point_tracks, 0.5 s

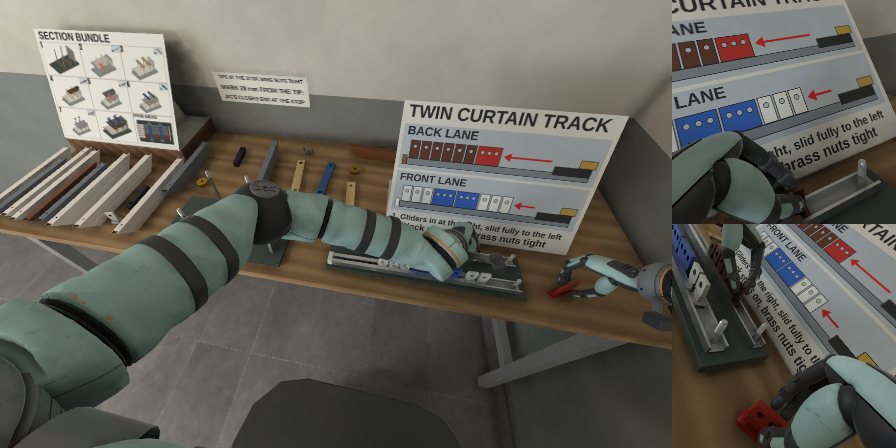R 477 125 539, -8 60 80, -26 -79 56, 17, tips 12 24 105, 17 54 105, 3 54 105. L 304 57 585, 62 52 59, -20 83 -52, 0, tips 12 -33 104, 17 -46 105, 3 -45 105. Base. Head 12 46. Camera 547, -2 -62 -78
0: (626.9, 254.8, 0.444)
1: (577.3, 293.1, 0.529)
2: (563.5, 276.4, 0.550)
3: (0.012, 0.024, 0.105)
4: (0.017, 0.054, 0.105)
5: (0.003, 0.054, 0.105)
10: (454.2, 220.0, 0.514)
11: (473.7, 252.9, 0.580)
12: (473.1, 244.9, 0.590)
13: (0.012, -0.033, 0.104)
14: (0.017, -0.046, 0.105)
15: (0.003, -0.045, 0.105)
base: (0.000, 0.000, 0.000)
head: (0.201, 0.800)

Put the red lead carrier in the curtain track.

0: (625.1, 255.8, 0.447)
1: (576.2, 293.9, 0.532)
2: (562.3, 277.0, 0.553)
3: (0.013, 0.023, 0.105)
10: (449.2, 219.3, 0.516)
11: (469.2, 252.2, 0.581)
12: (468.7, 244.3, 0.592)
13: (0.012, -0.041, 0.101)
14: (0.017, -0.041, 0.103)
15: (0.004, -0.042, 0.103)
head: (0.204, 0.799)
